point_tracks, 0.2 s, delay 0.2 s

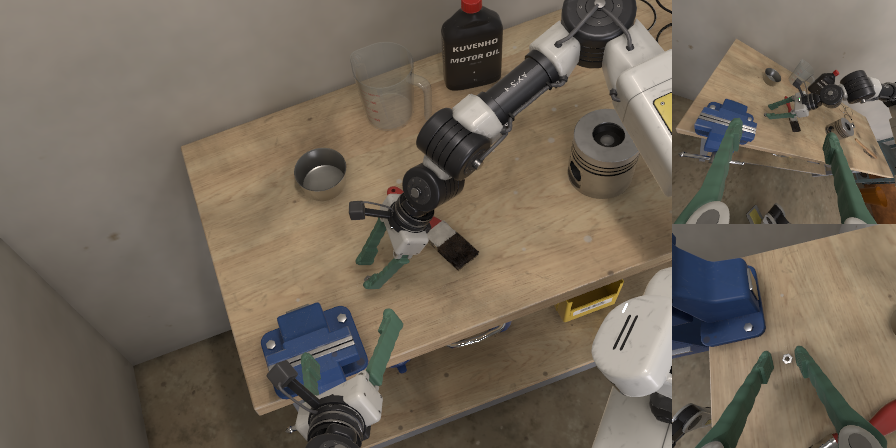R 61 82 1394, -36 59 72, -26 -81 53, 35. L 20 163 1066, 12 -46 88, 80 -48 -36, 124. Camera 1279, -15 -51 -85
0: (397.7, 230.0, 1.307)
1: (373.7, 282.2, 1.379)
2: (365.1, 256.5, 1.408)
10: (340.0, 400.6, 0.960)
11: (393.5, 319.6, 1.040)
12: (308.1, 364.6, 1.091)

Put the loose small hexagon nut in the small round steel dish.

0: (396.2, 230.8, 1.314)
1: (373.1, 283.4, 1.385)
2: (364.1, 258.1, 1.414)
10: (340.1, 400.6, 0.960)
11: (393.6, 319.5, 1.040)
12: (308.2, 364.5, 1.091)
